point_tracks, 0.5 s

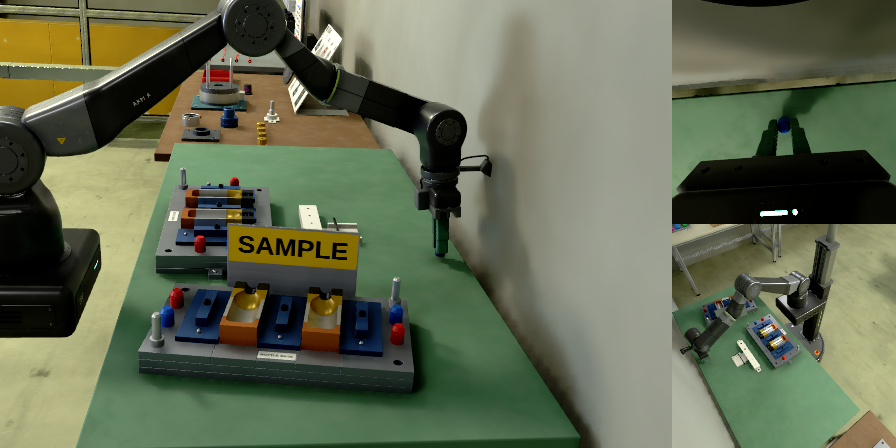R 194 37 1344, 6 92 39, 12 38 -92, 18. Base. Camera 1412, 6 -93 -37
0: (439.2, 182.3, 1.298)
1: (436.6, 239.0, 1.362)
2: (441.8, 247.2, 1.327)
base: (0.000, 0.000, 0.000)

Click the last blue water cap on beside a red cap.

0: (439.6, 175.6, 1.293)
1: (438.2, 234.7, 1.349)
2: (441.0, 239.0, 1.330)
